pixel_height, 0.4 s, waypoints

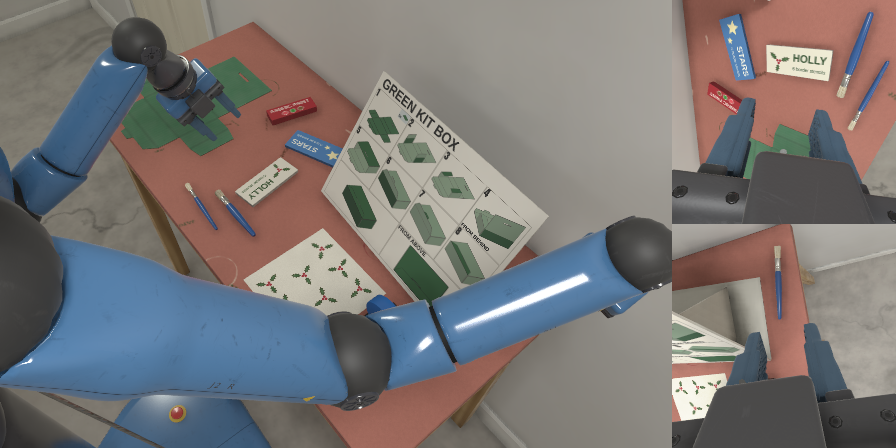R 347 665 372, 16 92 35, 60 19 -78, 36. L -209 675 720, 34 91 25, -72 42 -55, 50. Camera 919, 0 81 59, 100 0 0

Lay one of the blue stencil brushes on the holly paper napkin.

R578286253500500500510 L219120243500500500498
